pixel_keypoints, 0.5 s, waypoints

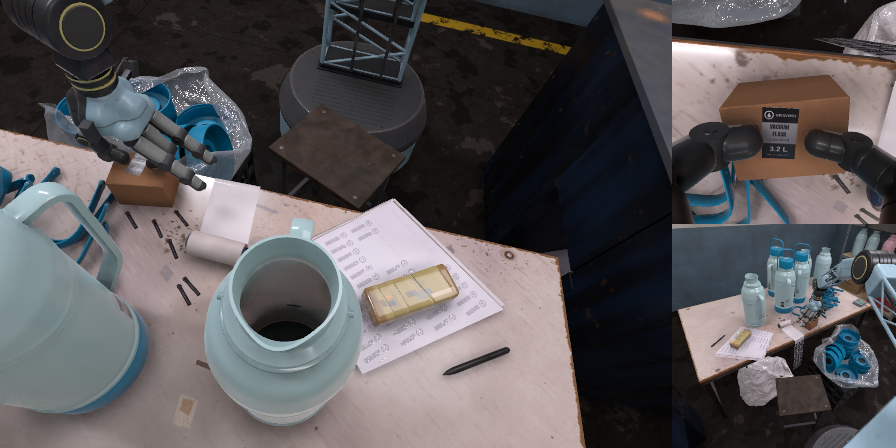R -364 -113 676, -11 51 85, 98 18 2, 31, tips 0 -28 158, 30 125 157, 0 26 160, -30 124 157. Camera 1237, 12 -51 -85

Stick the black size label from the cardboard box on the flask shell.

R279337504289405504319414504t500499500i500500500m500502501r500500500
